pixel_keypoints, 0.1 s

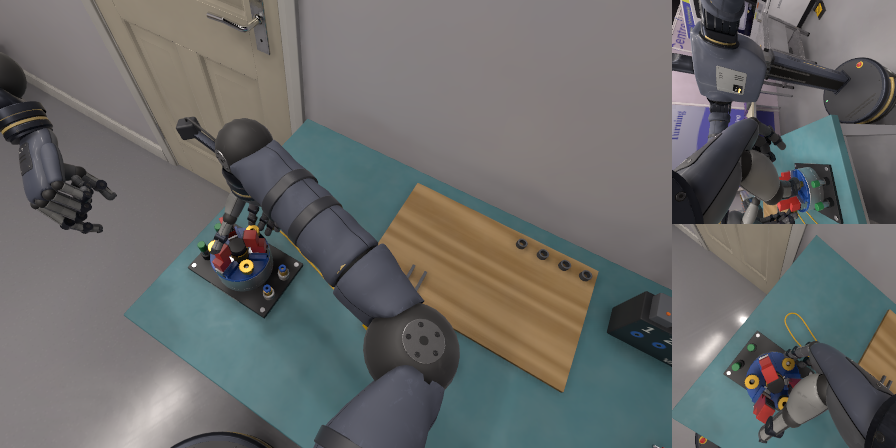R -172 19 661, -41 80 44, 35 -31 89, 96, tips 15 -12 123, 23 107 124, 7 113 124, -13 108 121, -28 105 102. L -381 -23 611, 55 44 71, 3 -86 52, 29, tips 15 -16 124, 15 -78 125, 6 -43 74, -10 -40 66, -21 -39 60. Camera 703, 2 -52 -86

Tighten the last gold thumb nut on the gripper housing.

R434438490391544488429510490t500500500i498498501m497492502r500498500l500500500 L180419497270460497259498497t500500500i500500500m500500499r500500499l500500500
